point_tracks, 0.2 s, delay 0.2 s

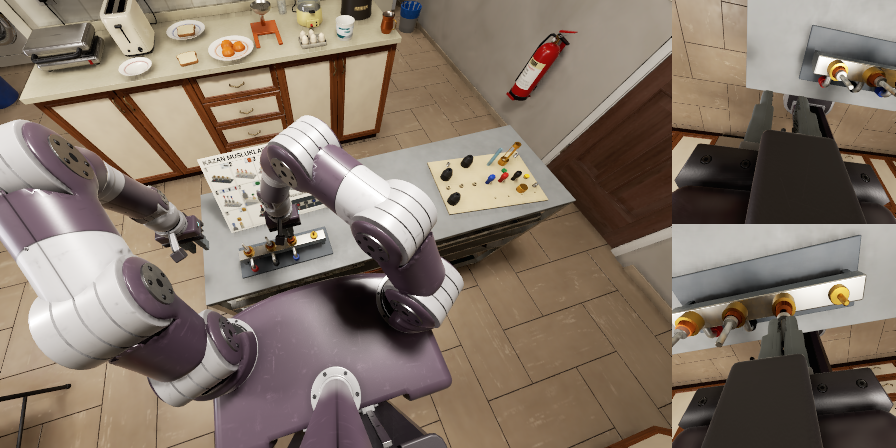R -156 27 820, 0 46 89, 96 -24 12, 7. L -395 64 719, 0 46 89, 96 -24 12, 26. Base. Camera 1714, 0 -46 -89
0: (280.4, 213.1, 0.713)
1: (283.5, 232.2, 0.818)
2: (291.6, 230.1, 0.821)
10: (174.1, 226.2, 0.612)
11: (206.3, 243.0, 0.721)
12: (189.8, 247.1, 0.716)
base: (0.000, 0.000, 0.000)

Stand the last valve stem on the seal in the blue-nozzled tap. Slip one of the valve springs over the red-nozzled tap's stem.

0: (281.0, 214.4, 0.718)
1: (283.9, 233.1, 0.823)
2: (291.6, 231.2, 0.827)
